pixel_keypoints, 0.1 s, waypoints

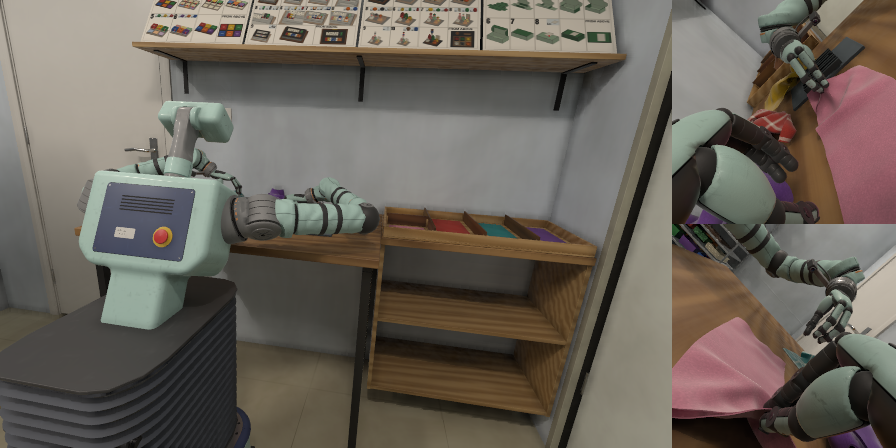R -199 -33 1267, -51 81 30, -85 -53 0, 0, tips 11 32 106, 15 41 105, 2 40 106. L -415 -112 1316, 23 93 28, -97 24 -1, 27, tips 13 -19 105, 18 -59 106, 4 -59 105. Base. Camera 1158, 6 -96 -27

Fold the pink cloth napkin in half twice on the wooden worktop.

R462447500450488500445484500t504521492i502489496m502494496 L401413506401460501415455500t500504500i500496500m500496500 B500500500
